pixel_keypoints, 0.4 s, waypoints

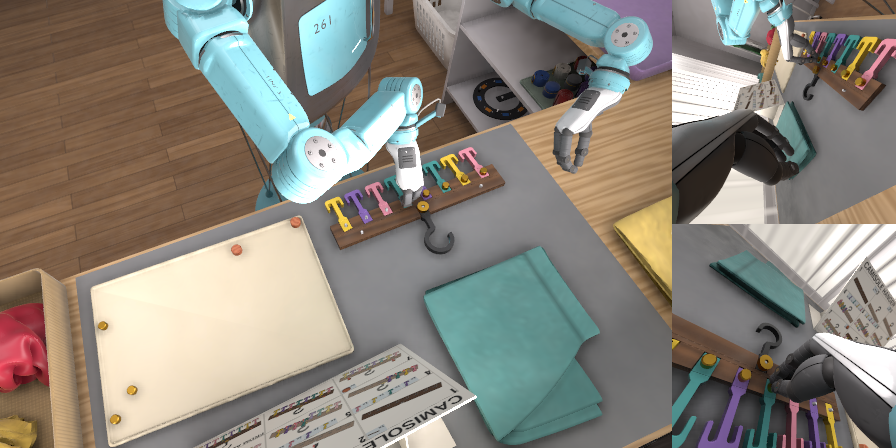R 153 -59 994, 4 49 87, 8 87 -49, 0, tips 15 42 124, 24 49 125, 6 48 124. L 455 -118 887, 21 83 51, 86 -41 31, 10, tips 15 -34 124, 21 -59 125, 4 -59 125. Base. Camera 880, -5 -49 -87

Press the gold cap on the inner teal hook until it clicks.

R575406497568448500570466495t500490500i500512501m501514501 L738317500741402502728412500t500500500i500500500m500500500 B500500499
